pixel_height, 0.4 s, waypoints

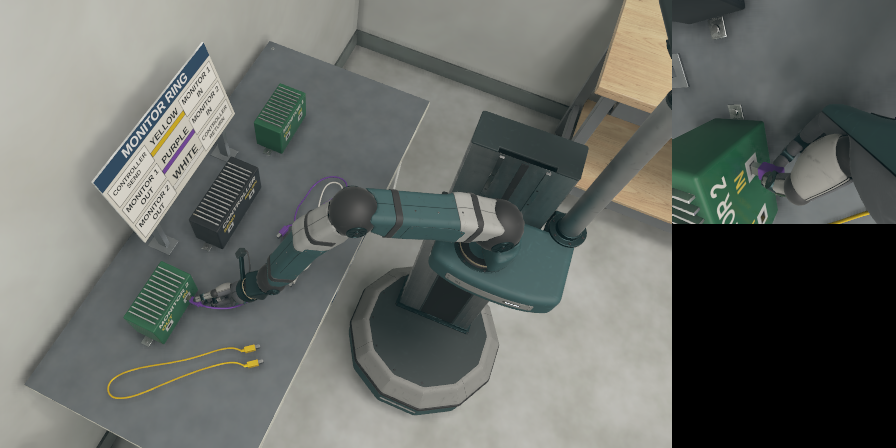R -304 1407 492, -97 12 -23, 7 98 18, 2, tips 19 35 124, 16 58 125, 7 45 63. Base. Camera 1454, 3 89 46, 100 -3 0

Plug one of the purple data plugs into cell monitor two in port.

R199299047500500500498t500512496i502488496m500499501 B500500500
